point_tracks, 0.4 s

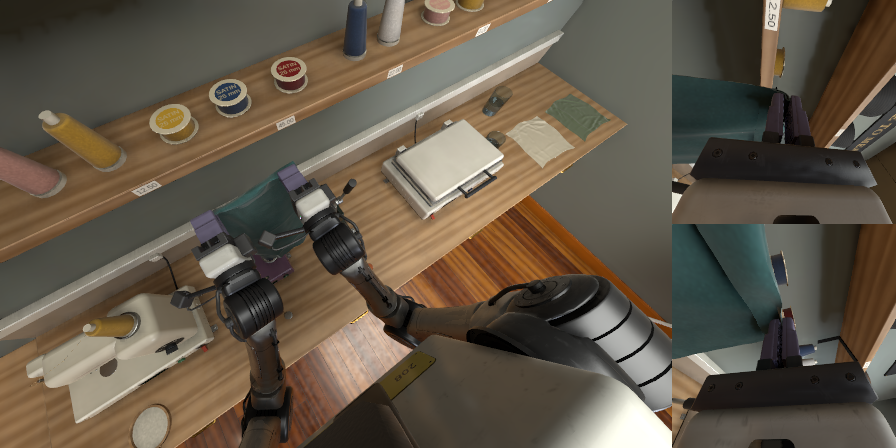R -92 -95 439, -56 -81 18, 7 -27 -96, 3. L -232 -3 402, -56 -81 17, 8 -26 -96, 7. Base. Head -34 69. Camera 1012, 0 -36 -93
0: (322.0, 224.0, 0.417)
1: (289.0, 177.1, 0.450)
2: (287.6, 171.6, 0.428)
10: (237.8, 278.5, 0.381)
11: (201.9, 219.3, 0.389)
12: (209.2, 223.3, 0.415)
base: (0.000, 0.000, 0.000)
head: (-0.595, 1.200)

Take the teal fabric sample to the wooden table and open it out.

0: (322.0, 223.9, 0.417)
1: (289.1, 177.4, 0.451)
2: (287.5, 171.3, 0.427)
10: (237.8, 278.5, 0.381)
11: (202.2, 219.4, 0.390)
12: (209.0, 223.2, 0.414)
base: (0.000, 0.002, 0.010)
